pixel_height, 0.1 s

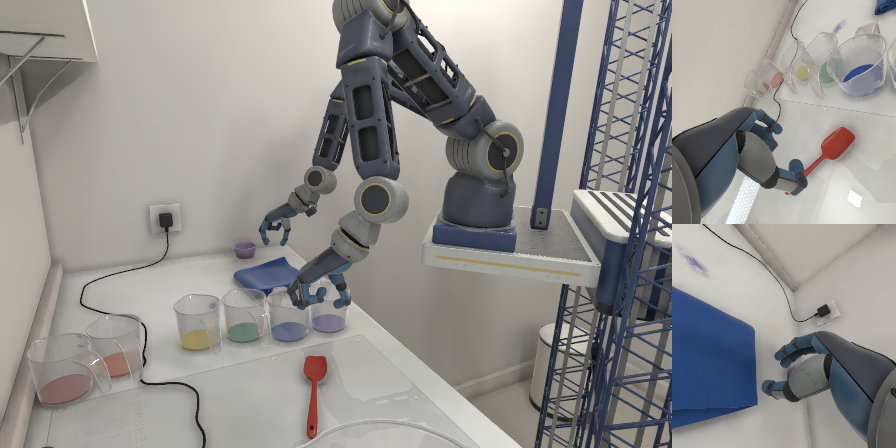R -164 401 1205, -11 99 5, -99 -12 2, 30, tips 12 18 105, 20 61 105, 5 61 105, -8 34 55. L -19 352 695, 6 100 0, 100 -6 0, 29, tips 13 -11 90, 13 -69 92, 5 -36 62, -9 -34 55. Camera 494, 1 28 96, 100 -2 0

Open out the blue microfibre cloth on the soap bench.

R282244091496505504494t500505499i500496500m500497500r500500500 L319308142500500500501t500500500i499500500m500500500r500500500
